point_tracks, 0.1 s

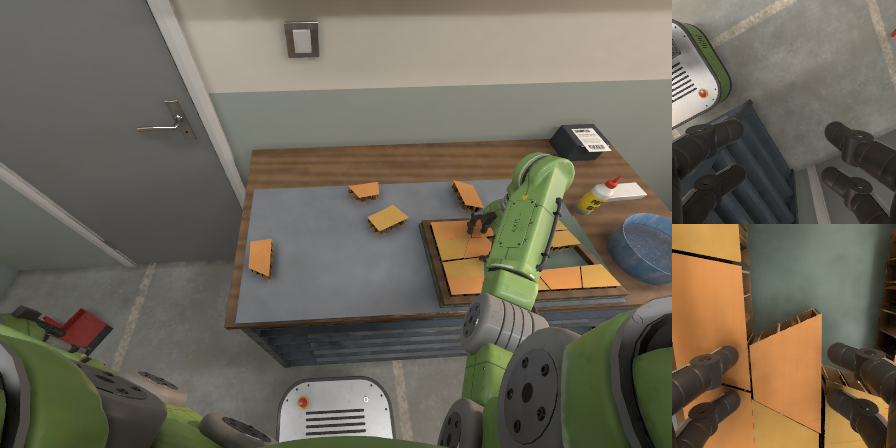R 388 50 741, 0 56 83, 11 83 -55, 61, tips 18 -39 147, 18 38 147, -18 40 147, -18 -40 146. L -533 246 550, 0 55 83, -90 -37 25, 56, tips 18 36 147, 18 -36 146, -18 -36 147, -18 37 147. Base. Head -3 56. Camera 713, 0 -56 -83
0: (505.8, 215.6, 0.641)
1: (476.8, 229.1, 0.763)
2: (489.2, 255.8, 0.719)
3: (0.018, -0.039, 0.147)
4: (0.018, 0.038, 0.147)
5: (-0.018, 0.040, 0.147)
6: (-0.018, -0.040, 0.146)
10: (0.1, 335.8, 0.450)
11: (48.5, 340.4, 0.560)
12: (74.0, 359.0, 0.541)
13: (0.018, 0.036, 0.147)
14: (0.018, -0.036, 0.146)
15: (-0.018, -0.036, 0.147)
16: (-0.018, 0.037, 0.147)
base: (0.000, 0.000, 0.000)
head: (-0.046, 0.980)

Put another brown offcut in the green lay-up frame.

0: (506.2, 215.0, 0.639)
1: (477.0, 228.4, 0.762)
2: (489.6, 255.4, 0.717)
4: (0.018, 0.039, 0.147)
5: (-0.018, 0.042, 0.147)
6: (-0.018, -0.039, 0.146)
10: (0.2, 335.8, 0.450)
11: (48.5, 340.2, 0.559)
12: (74.2, 359.0, 0.541)
13: (0.018, 0.035, 0.147)
14: (0.018, -0.037, 0.146)
